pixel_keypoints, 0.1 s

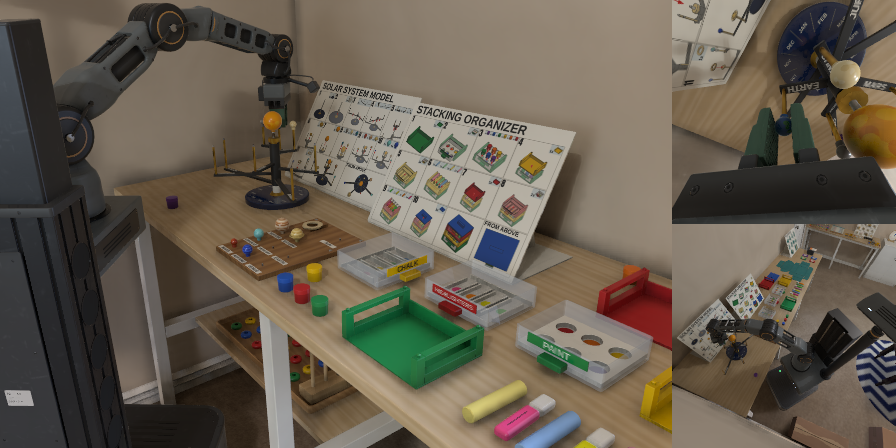R -151 -270 1596, 2 93 37, -10 37 -92, 17. Base. Camera 1285, -2 -93 -37

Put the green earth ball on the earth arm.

R440277499444342504440349495 B500500500
